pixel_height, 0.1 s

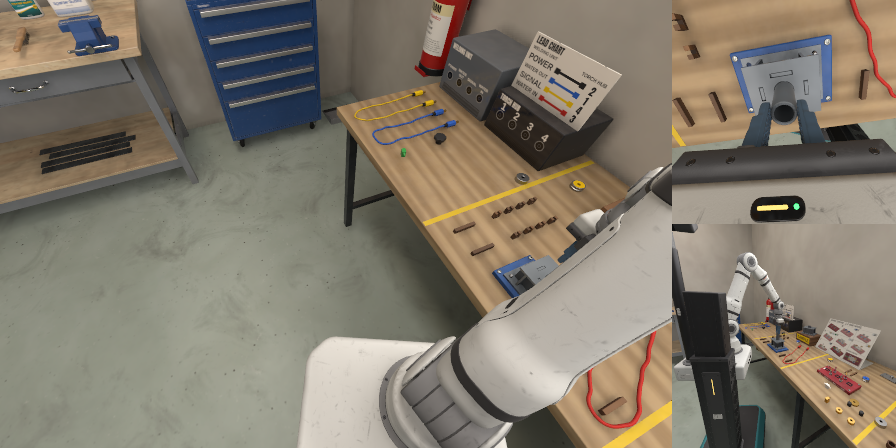R 500 563 303, 1 100 0, 32 0 -95, 29. Base. Head 4 54. Camera 712, 0 81 59, 100 0 0

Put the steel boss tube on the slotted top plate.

R571265147500500500471 B500500500
